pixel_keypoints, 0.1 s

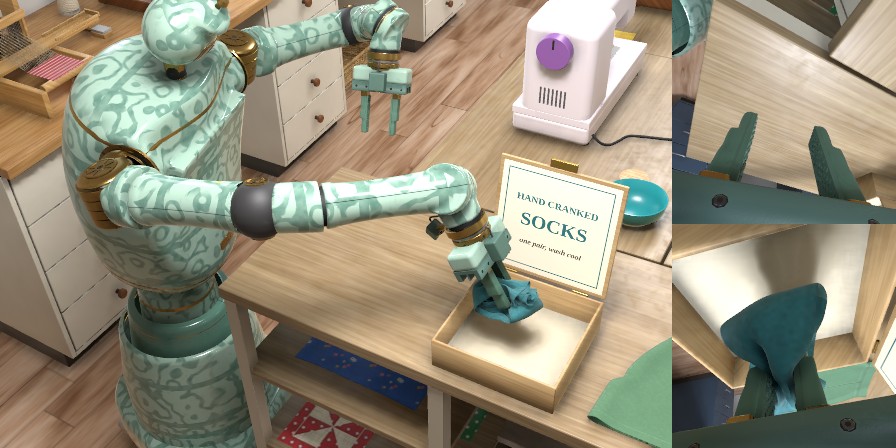R 272 116 1383, 48 81 33, 54 -57 62, 15. L 87 -195 1741, -6 96 27, 95 14 -29, 46. Base. Camera 1945, -8 -77 -63

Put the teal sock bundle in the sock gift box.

R646548509674645509681627507 L546266500557358500526352500 B500500500
